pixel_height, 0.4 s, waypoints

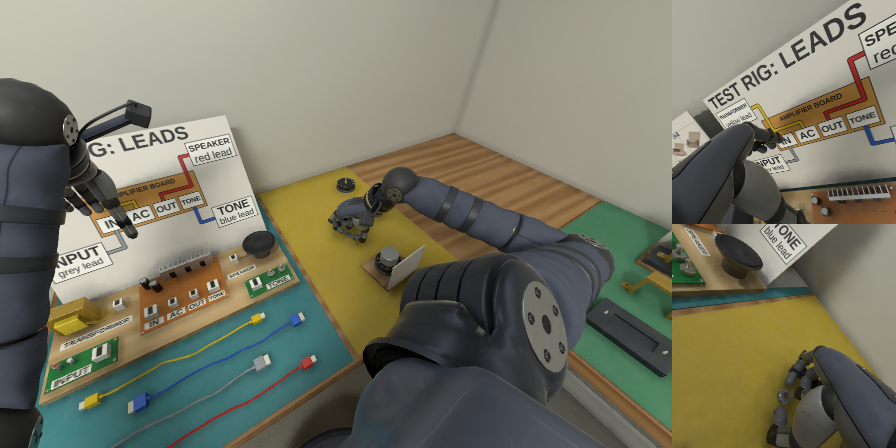R 33 484 470, 0 100 0, -83 0 55, 16, tips 17 25 107, 17 68 108, 6 44 74, -10 40 66, -21 39 60. L -380 291 329, 0 100 0, 78 0 -62, 96, tips 15 12 123, 21 -106 124, 4 -106 125, -13 -107 122, -28 -104 102. Camera 480, 0 68 73, 100 0 0

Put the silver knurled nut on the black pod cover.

R347236000500500500493t500505499i500495500m500499500r500500500l500500500 L116216189
